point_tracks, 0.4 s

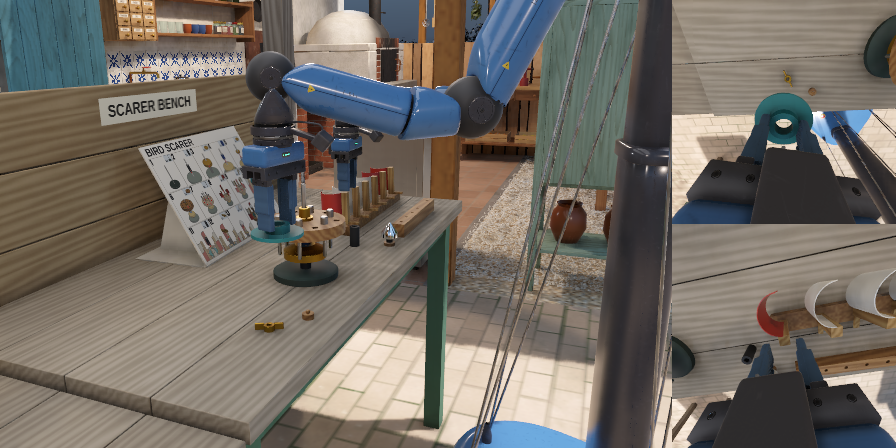R 29 -102 1576, 1 96 27, 39 -26 88, 35. L -95 -7 976, 2 96 28, 60 -23 77, 40. Base. Camera 464, -2 -96 -27
0: (345.9, 137.3, 1.543)
1: (342.3, 185.7, 1.552)
2: (350.3, 181.5, 1.600)
10: (272.7, 144.3, 0.943)
11: (288.3, 214.7, 0.999)
12: (263.1, 223.0, 0.953)
base: (0.000, 0.000, 0.000)

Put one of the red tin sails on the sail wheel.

0: (347.0, 141.1, 1.546)
1: (343.4, 189.5, 1.555)
2: (351.3, 185.1, 1.603)
10: (272.6, 144.2, 0.943)
11: (286.1, 215.4, 0.995)
12: (265.3, 222.3, 0.957)
